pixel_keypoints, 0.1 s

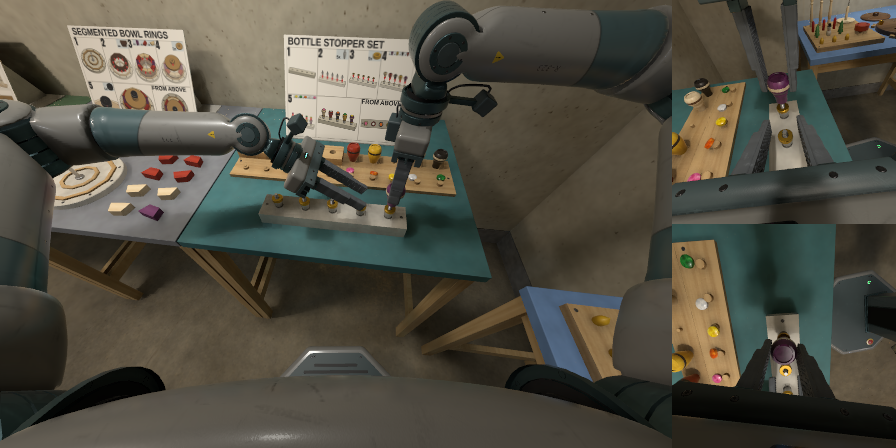R 132 -73 490, 0 59 80, -33 76 -56, 40. L 55 -64 518, 84 40 36, -13 80 -59, 42. Base. Camera 470, 0 -59 -80

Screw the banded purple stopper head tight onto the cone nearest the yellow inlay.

R573383518560442509556465521 L478419500 B500500500
